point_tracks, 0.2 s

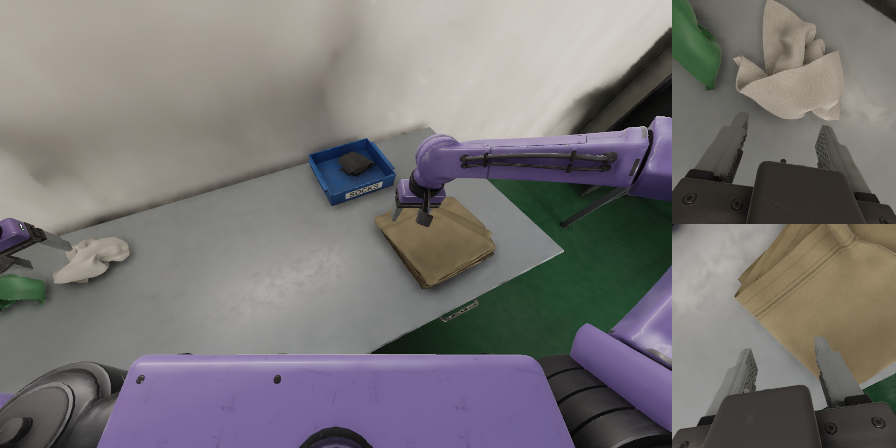R 190 -24 598, 0 46 89, 100 0 0, 60. L -720 78 553, -15 41 90, 75 -55 37, 70. Base. Head 0 57. Camera 1452, 0 -54 -84
0: (421.7, 186.6, 0.491)
1: (391.3, 213.8, 0.598)
2: (421.4, 213.9, 0.598)
10: (-18.2, 237.6, 0.445)
11: (65.3, 243.8, 0.570)
12: (20.2, 265.8, 0.536)
base: (0.000, 0.000, 0.000)
head: (0.000, 1.000)

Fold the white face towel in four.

10: (-17.0, 234.9, 0.451)
11: (63.1, 241.5, 0.575)
12: (20.4, 263.3, 0.541)
